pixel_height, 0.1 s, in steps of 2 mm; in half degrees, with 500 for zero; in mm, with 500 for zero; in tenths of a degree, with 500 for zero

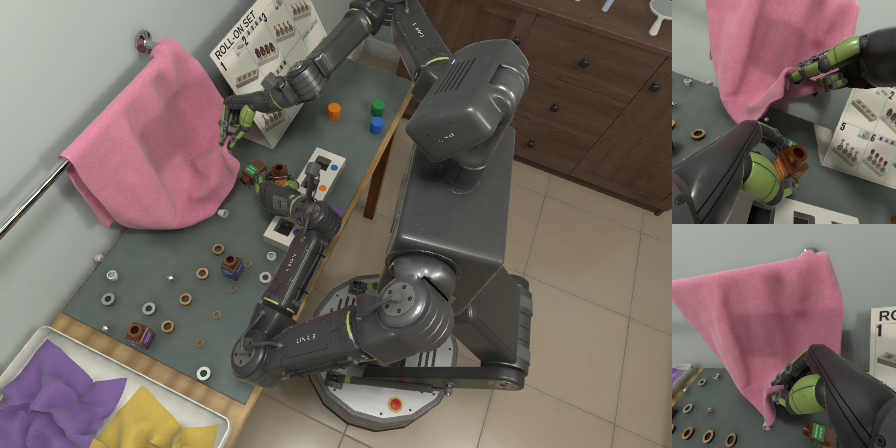R -189 835 675, -40 71 -59, -83 0 56, 0, tips 16 36 126, 25 50 126, 6 48 125, -10 43 56, -22 42 51. L -78 940 652, 2 56 83, 100 -3 0, 32, tips 15 -21 124, 24 -69 126, 7 -68 125, -10 -43 56, -22 -41 51. Base. Camera 1836, 5 87 49, 100 -6 0

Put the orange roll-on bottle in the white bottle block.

R226140501t504546473i491477488m498481487r500500500l500500500 L284175448500515499485t506457482i497523492m499523490r500500499l501501501
